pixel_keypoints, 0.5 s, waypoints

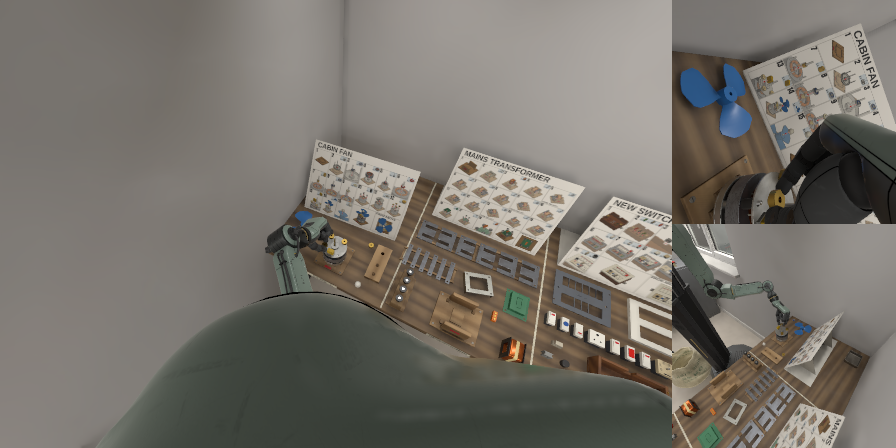R -42 71 998, 43 55 72, 16 -83 54, 6, tips 20 38 148, 21 74 150, 8 54 76, -13 52 67. Base. Head -17 57. Camera 1001, 0 -54 -84

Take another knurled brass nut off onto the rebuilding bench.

R484471556499502555499496549t501512497i501490496m500500500r500500500 B500500500
